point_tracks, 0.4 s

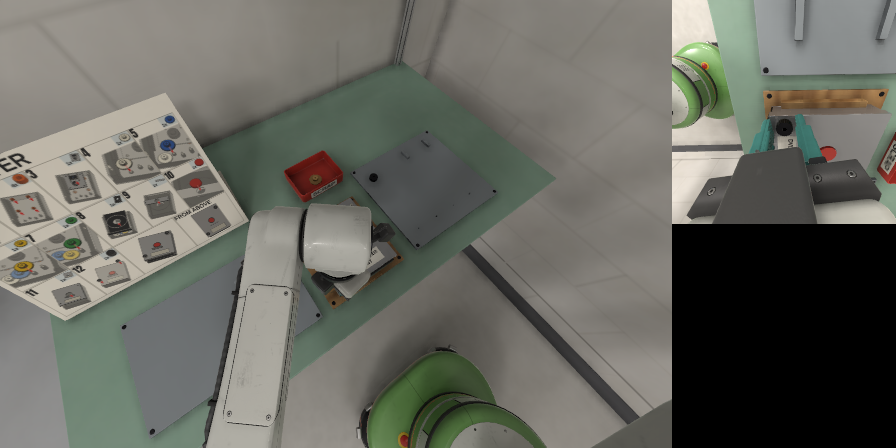R 4 113 482, 0 43 90, -69 -65 31, 33. Base. Head -34 64. Camera 542, 0 -44 -90
0: (337.8, 262.3, 0.374)
1: (346.4, 289.4, 0.474)
2: (328.1, 270.2, 0.490)
base: (0.000, 0.000, 0.000)
head: (-0.602, 1.119)

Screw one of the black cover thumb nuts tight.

0: (337.9, 262.3, 0.374)
1: (345.7, 288.6, 0.474)
2: (328.8, 270.9, 0.490)
